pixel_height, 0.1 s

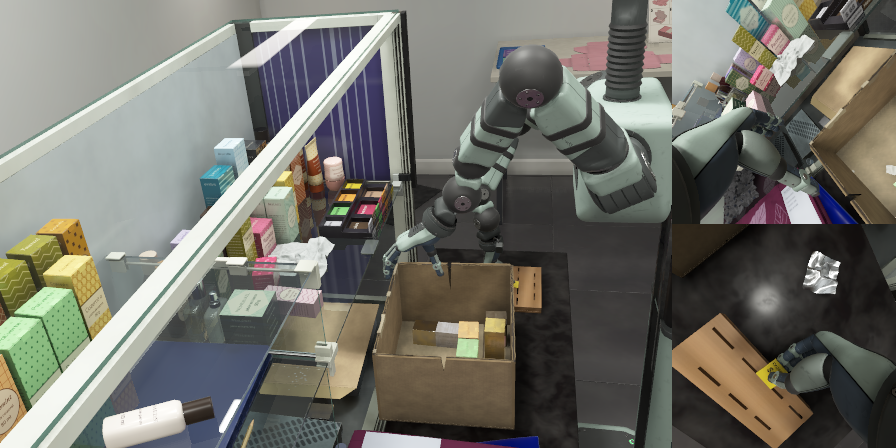R 361 1066 1581, 70 69 -17, -67 72 17, 2, tips 13 31 104, 17 46 105, 4 46 106, -11 42 102. L 76 725 1147, -1 100 0, 97 1 -24, 81, tips 13 10 103, 18 -89 104, 3 -89 105, -11 -90 102. Base. Camera 1093, -5 46 88, 99 11 0

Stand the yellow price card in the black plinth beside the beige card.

R508280030500500500498t501511497i500495498m500499499r500500500 L414270368 B500500500
